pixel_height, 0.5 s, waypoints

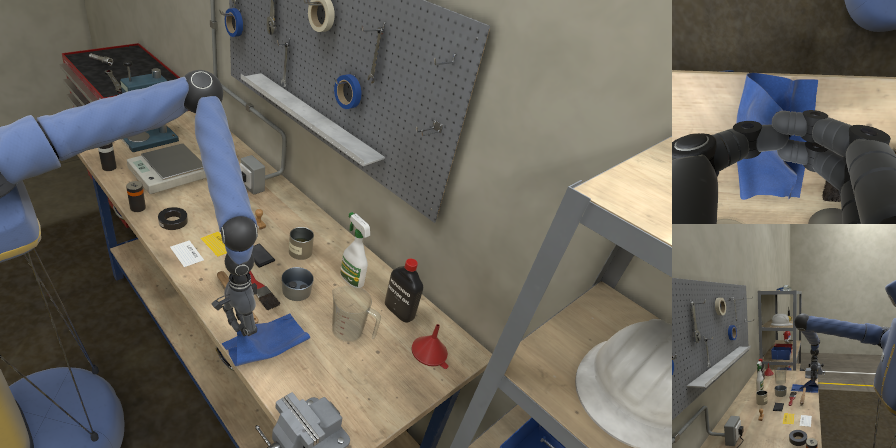R -156 1197 1017, 1 100 0, -60 0 80, 0, tips 0 -8 158, 15 -1 158, -15 5 161. Camera 1298, 6 61 79, 99 -10 0

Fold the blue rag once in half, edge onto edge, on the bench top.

R240323109500500500501t500512491i500493495m500488492
